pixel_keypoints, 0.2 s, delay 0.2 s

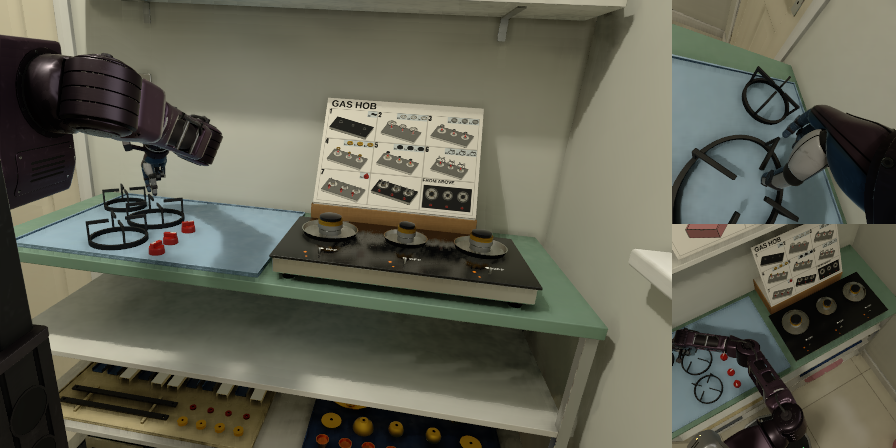R -519 -96 1211, 1 97 24, -57 -19 80, 37, tips 13 5 105, 13 72 106, 5 37 61, -8 34 55, -18 33 49. Base. Camera 417, 6 -94 -33

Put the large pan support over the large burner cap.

R311385500318452497313447503t500497499i500505499m500500501r500500501l500500501 B500500500
